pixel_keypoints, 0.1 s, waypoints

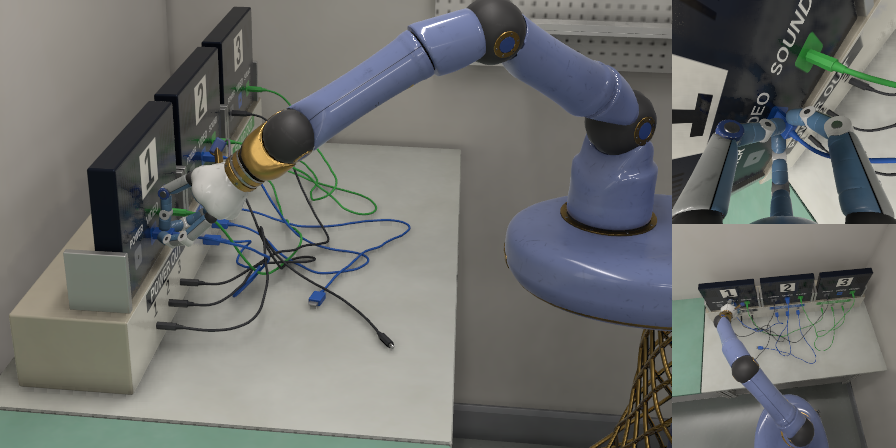R -251 9 1559, -74 52 42, 64 74 20, 11, tips 0 -7 141, 16 2 144, -17 2 144. Base. Camera 1645, 1 -91 -42

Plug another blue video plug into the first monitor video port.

R388443500325494500340520500t500498500i502502500m498502500 B500500500
